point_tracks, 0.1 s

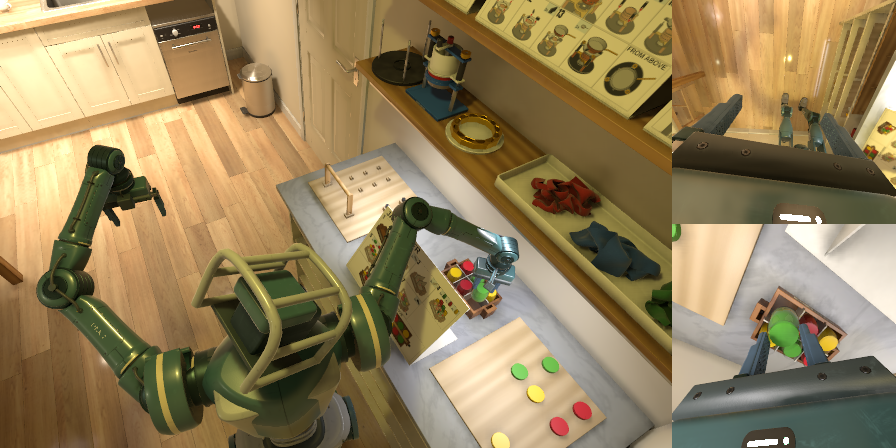R 474 201 1283, -1 62 79, -96 -24 17, 42. L -536 -22 1096, -1 62 79, 95 -24 20, 110. Base. Camera 1274, 1 -62 -79
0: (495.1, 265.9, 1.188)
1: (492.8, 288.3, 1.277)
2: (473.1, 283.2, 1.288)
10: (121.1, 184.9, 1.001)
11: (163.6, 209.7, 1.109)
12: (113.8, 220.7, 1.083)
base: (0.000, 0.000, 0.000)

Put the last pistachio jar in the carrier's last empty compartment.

0: (493.1, 269.0, 1.205)
1: (489.1, 290.4, 1.295)
2: (473.4, 286.3, 1.304)
